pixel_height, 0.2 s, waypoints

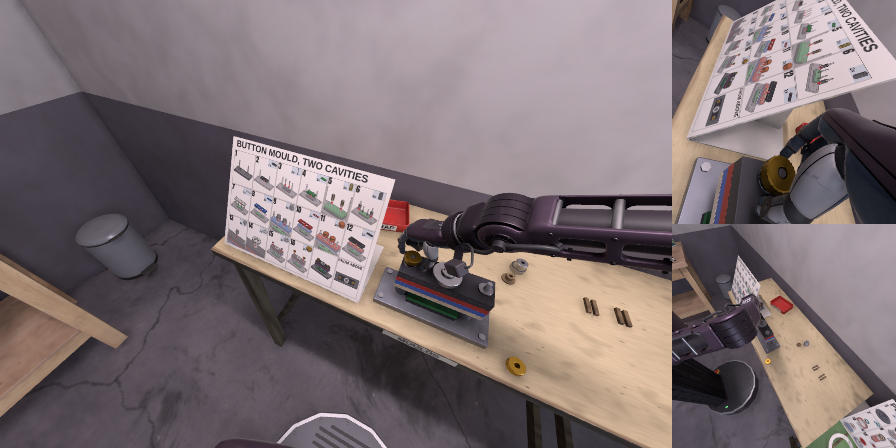R 157 411 298, -1 100 1, -61 -1 79, 27, tips 12 12 105, 13 67 106, 6 37 57, -9 36 50, -19 35 45. Base. Camera 560, 0 72 69, 100 0 0

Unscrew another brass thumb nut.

R412257149500500500501t500499500i500500499m500500505r500498503l500499503 B500500500
